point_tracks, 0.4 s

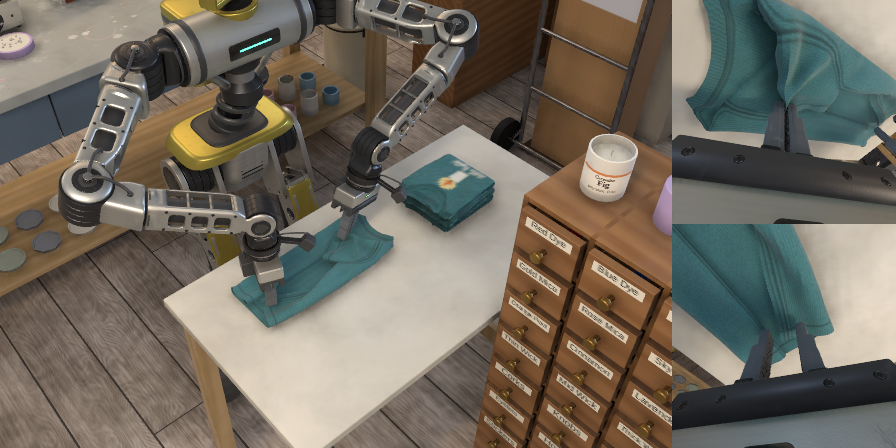R -131 134 1452, 2 72 70, 32 66 -68, 28. L 18 18 1568, -25 82 51, -52 33 -79, 2. Base. Camera 1139, -2 -72 -70
0: (262.1, 249.3, 1.368)
1: (264.6, 283.1, 1.468)
2: (270.9, 300.7, 1.435)
10: (358.8, 183.4, 1.507)
11: (340.8, 233.5, 1.560)
12: (346.2, 229.8, 1.577)
base: (0.000, 0.000, 0.000)

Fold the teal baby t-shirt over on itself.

0: (262.9, 256.1, 1.380)
1: (265.7, 290.2, 1.478)
2: (271.4, 305.9, 1.449)
